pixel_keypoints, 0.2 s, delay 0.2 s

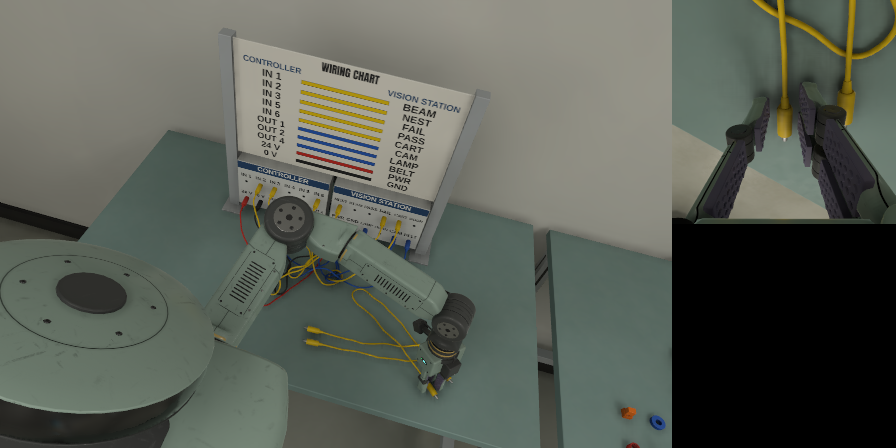R 210 355 1084, -6 73 68, 87 -30 39, 24. Base. Camera 1041, 12 -65 -75

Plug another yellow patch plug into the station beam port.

R602691501588737505595731497 B500500500
